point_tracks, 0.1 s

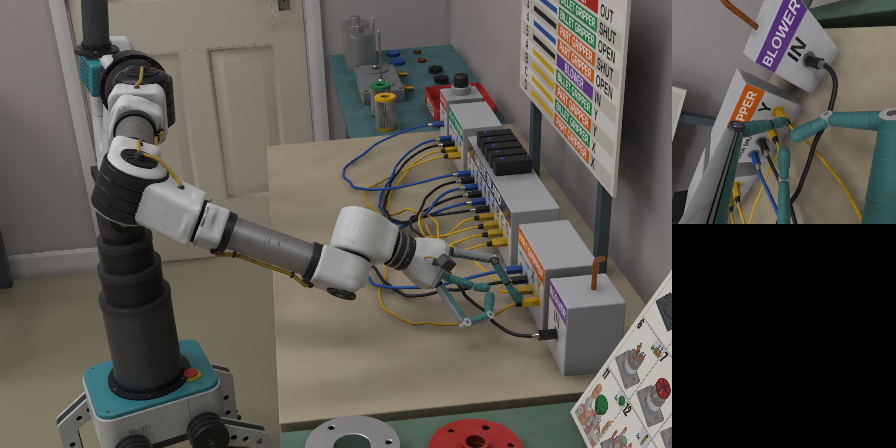R 295 122 1541, 89 37 27, -45 82 37, 8, tips 0 0 200, 13 7 146, -14 8 146. Base. Camera 877, -6 -89 -45
0: (451.3, 271.6, 1.509)
1: (518.2, 290.5, 1.536)
2: (509.4, 303.9, 1.546)
3: (0.000, 0.000, 0.200)
4: (0.013, 0.007, 0.146)
5: (-0.014, 0.008, 0.146)
base: (0.000, 0.000, 0.000)

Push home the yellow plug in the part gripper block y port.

0: (455.6, 270.5, 1.509)
1: (522.5, 289.4, 1.536)
2: (513.6, 302.9, 1.547)
3: (0.000, 0.000, 0.201)
4: (0.013, 0.007, 0.145)
